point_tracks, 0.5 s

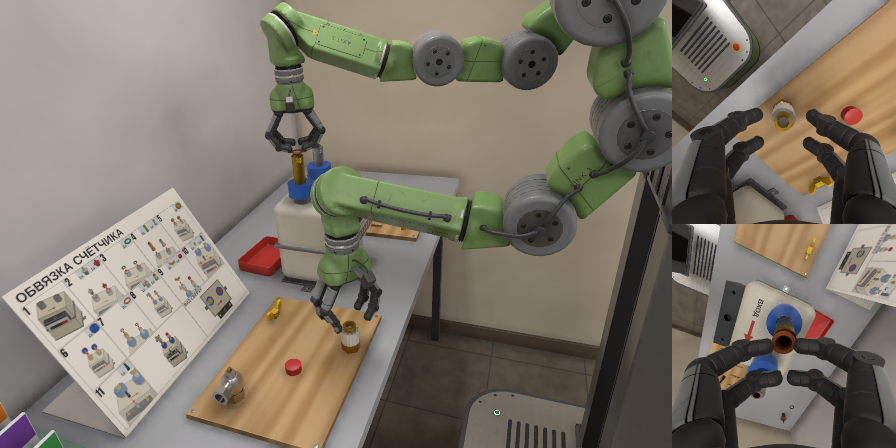R -85 -163 1076, 7 88 47, -100 9 -3, 19, tips 18 -17 131, 18 17 130, -18 10 127, -18 -10 127. L 23 171 914, 8 88 46, -87 29 -40, 47, tips 18 32 147, 18 -32 147, -18 -32 146, -18 31 147. Base. Camera 1370, -7 -88 -46
0: (290.5, 94.7, 1.020)
1: (305.2, 148.4, 1.076)
2: (287.8, 150.0, 1.075)
3: (0.018, -0.017, 0.131)
4: (0.018, 0.017, 0.130)
5: (-0.018, 0.010, 0.127)
6: (-0.018, -0.010, 0.127)
10: (342.6, 259.9, 0.859)
11: (331.4, 320.5, 0.901)
12: (362.3, 307.5, 0.928)
13: (0.018, 0.032, 0.147)
14: (0.018, -0.032, 0.147)
15: (-0.018, -0.032, 0.146)
16: (-0.018, 0.031, 0.147)
base: (0.000, 0.000, 0.000)

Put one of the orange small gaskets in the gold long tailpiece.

0: (290.2, 97.1, 1.023)
1: (301.6, 150.8, 1.079)
2: (290.9, 151.8, 1.078)
3: (0.018, -0.012, 0.128)
4: (0.018, 0.009, 0.127)
5: (-0.018, 0.011, 0.127)
10: (342.6, 259.9, 0.859)
11: (331.3, 320.5, 0.901)
12: (362.3, 307.6, 0.928)
15: (-0.018, -0.033, 0.147)
16: (-0.018, 0.032, 0.147)
